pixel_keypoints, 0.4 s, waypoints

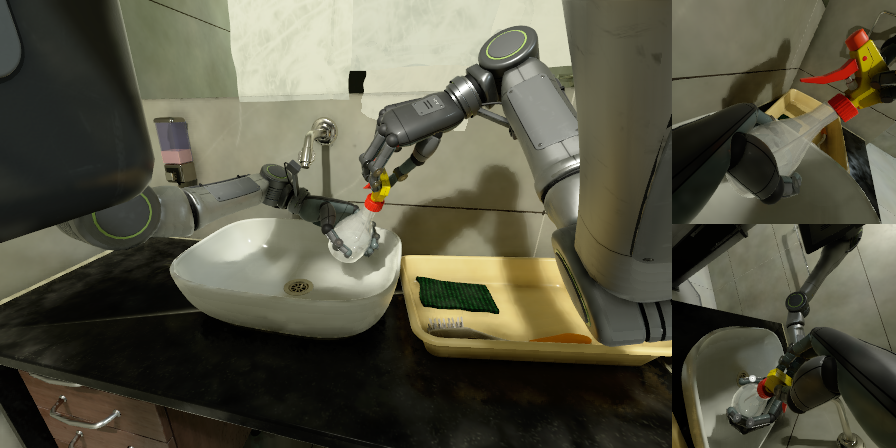R 87 -77 537, -29 63 72, -92 0 -38, 11, tips 17 44 147, 28 75 148, 8 71 149, -12 52 66, -26 50 60. L 50 51 640, 43 79 -44, -84 17 -51, 49, tips 20 -22 146, 24 -91 148, 5 -87 148, -15 -91 144, -34 -100 129. Camera 415, -2 -93 -36

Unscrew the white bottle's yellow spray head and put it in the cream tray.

R580347499552435495543434503t504526489i498489496m499483492r500499500l501500500 L498469500512537506532530494t501459489i499524496m500509498r501505499l501505501
